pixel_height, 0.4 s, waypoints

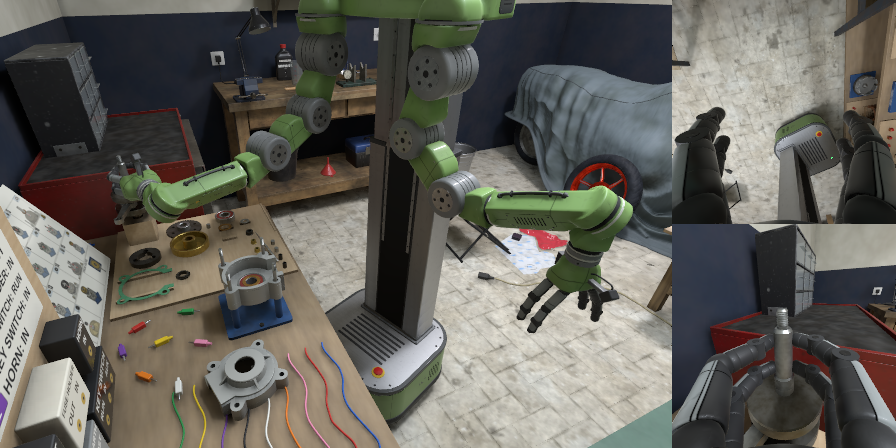R -583 431 972, -72 1 69, 69 -1 72, 13, tips 17 -15 146, 18 14 146, -18 14 146, -18 -15 146. L 468 596 595, 0 100 0, -98 0 -20, 126, tips 18 74 147, 18 -74 147, -18 -74 147, -18 74 147. Base. Camera 645, 0 52 85, 100 1 0

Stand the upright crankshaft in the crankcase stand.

R117153273501500502487t501528484i500463477m500462476r500539475 L558315048500500500500 B500500500
